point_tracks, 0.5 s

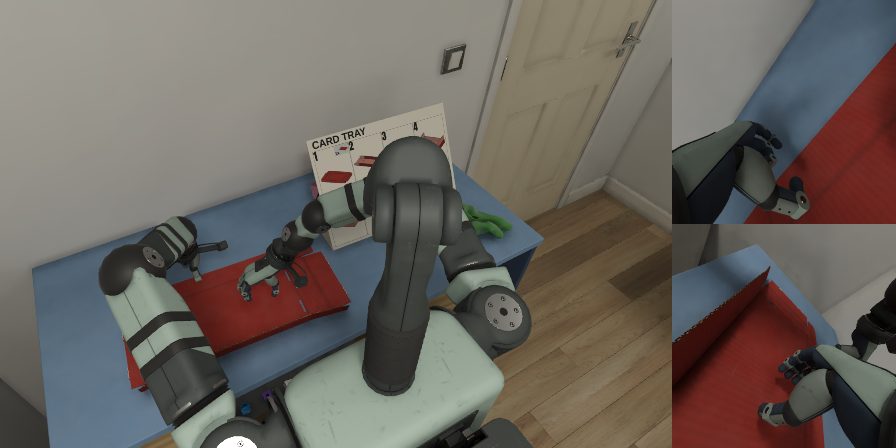R -177 169 1063, 0 71 71, -99 10 -10, 47, tips 12 11 104, 18 69 105, 3 71 106, -10 70 102. L -348 120 1120, 7 81 59, 41 51 -75, 28, tips 13 -11 91, 13 -68 91, 5 -37 62, -8 -33 55. Base. Camera 911, 0 -71 -71
0: (254.6, 261.3, 0.979)
1: (274.8, 292.2, 1.067)
2: (246.7, 295.4, 1.060)
3: (0.012, 0.011, 0.104)
4: (0.018, 0.069, 0.105)
5: (0.003, 0.071, 0.106)
6: (-0.010, 0.070, 0.102)
10: (183.5, 232.9, 1.050)
11: (198.1, 276.7, 1.102)
12: (194.7, 265.2, 1.138)
13: (0.013, -0.011, 0.091)
14: (0.013, -0.068, 0.091)
15: (0.005, -0.037, 0.062)
16: (-0.008, -0.033, 0.055)
base: (0.000, 0.000, 0.000)

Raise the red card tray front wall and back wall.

0: (262.4, 259.1, 0.948)
1: (281.2, 294.0, 1.031)
2: (252.3, 290.7, 1.035)
3: (0.012, 0.009, 0.104)
4: (0.017, 0.070, 0.105)
5: (0.003, 0.070, 0.106)
10: (183.0, 230.8, 1.044)
11: (196.9, 272.2, 1.110)
12: (191.8, 256.2, 1.147)
13: (0.013, -0.005, 0.096)
14: (0.013, -0.074, 0.097)
15: (0.005, -0.037, 0.063)
